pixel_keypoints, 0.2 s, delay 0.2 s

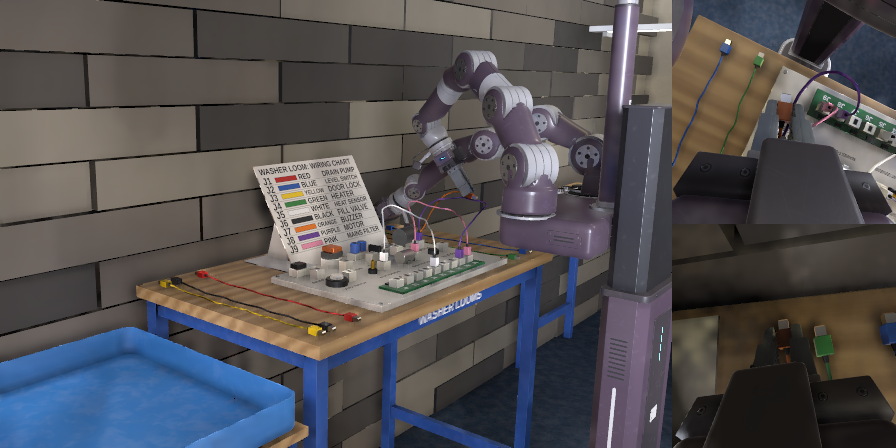R 108 16 2299, -60 57 55, 58 -16 80, 17. L 365 -94 1978, 50 86 -8, -43 17 -89, 17. Base. Camera 479, 1 -98 -20

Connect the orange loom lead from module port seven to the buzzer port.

R556471499531504502534502496 L607391499628446503630446495 B500500500
